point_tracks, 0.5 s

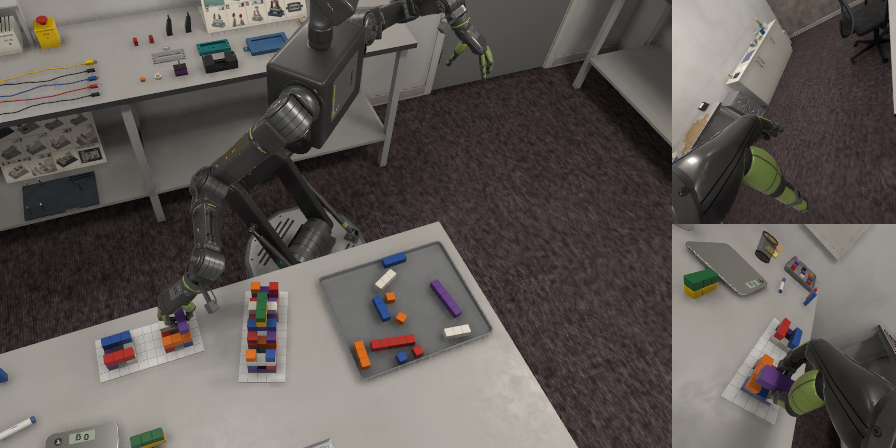R -412 251 1481, -6 59 80, -93 25 -25, 19, tips 16 28 124, 25 61 126, 7 62 125, -10 43 56, -22 42 51. L 407 -484 1747, -6 59 81, -90 -37 21, 96, tips 15 12 123, 21 -106 124, 4 -106 125, -13 -107 122, -28 -104 102. Base. Camera 1469, 6 -59 -81
0: (170.9, 296.1, 1.384)
1: (186.3, 316.0, 1.486)
2: (171.6, 320.4, 1.476)
3: (0.016, 0.028, 0.124)
4: (0.025, 0.061, 0.126)
5: (0.007, 0.062, 0.125)
6: (-0.010, 0.043, 0.056)
7: (-0.022, 0.042, 0.051)
10: (475.8, 34.6, 1.650)
11: (448.2, 61.9, 1.759)
12: (483.6, 73.6, 1.735)
13: (0.015, 0.012, 0.123)
14: (0.021, -0.106, 0.124)
15: (0.004, -0.106, 0.125)
16: (-0.013, -0.107, 0.122)
17: (-0.028, -0.104, 0.102)
base: (0.000, 0.000, 0.000)

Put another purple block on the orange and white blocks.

0: (172.4, 299.1, 1.401)
1: (184.6, 319.8, 1.500)
2: (175.4, 322.2, 1.494)
3: (0.021, 0.060, 0.111)
4: (0.021, 0.044, 0.120)
5: (0.005, 0.048, 0.119)
6: (-0.011, 0.043, 0.056)
10: (475.8, 34.6, 1.650)
11: (448.1, 61.8, 1.759)
12: (483.6, 73.6, 1.735)
